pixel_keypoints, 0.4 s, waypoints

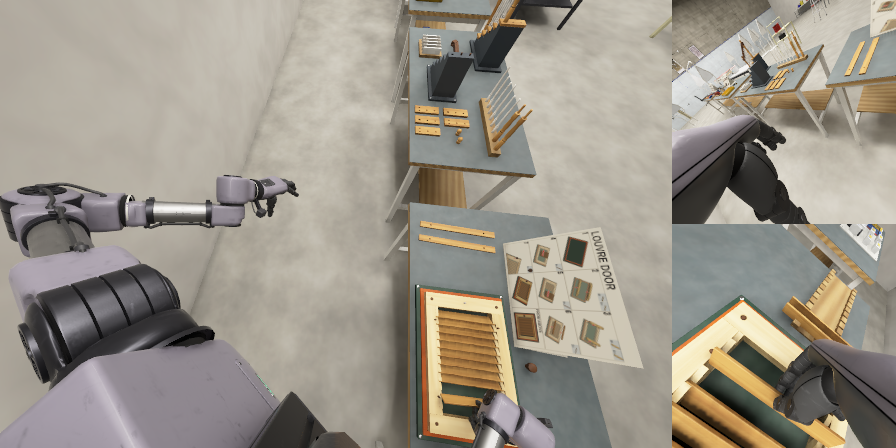R 460 587 720, 3 -2 100, -10 99 3, 0, tips 15 40 124, 21 55 125, 5 55 125, -12 42 56, -28 40 51. L -188 -74 790, 0 40 92, -67 68 -30, 96, tips 15 12 123, 26 -105 124, 5 -106 125, -16 -106 122, -40 -102 103. Base. Camera 954, 0 -40 -92

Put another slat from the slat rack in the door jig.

R666823510641761508640774508t504528486i499483493m500487493r500500500l500500500 L438439500 B500500500
